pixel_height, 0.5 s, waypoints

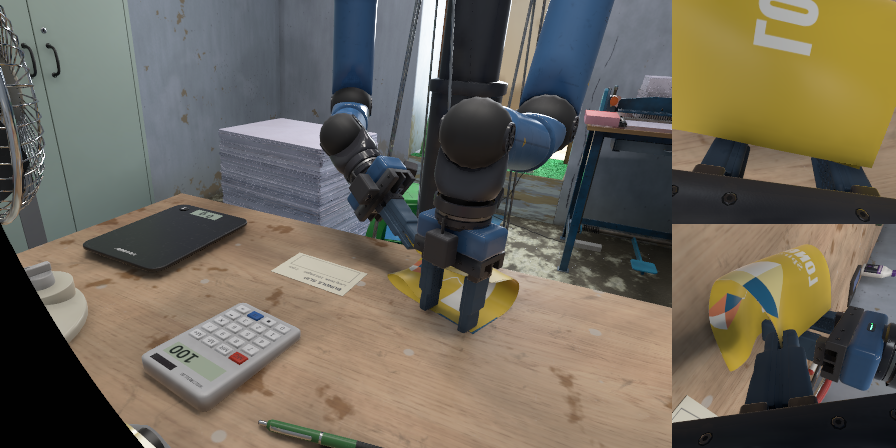R 119 257 566, 47 49 -74, 47 -84 -26, 2. L 153 311 471, 0 100 0, 63 0 -77, 49. Camera 325, 1 39 92, 100 -3 0

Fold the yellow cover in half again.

R402267025531503494498 L447311008500500500501
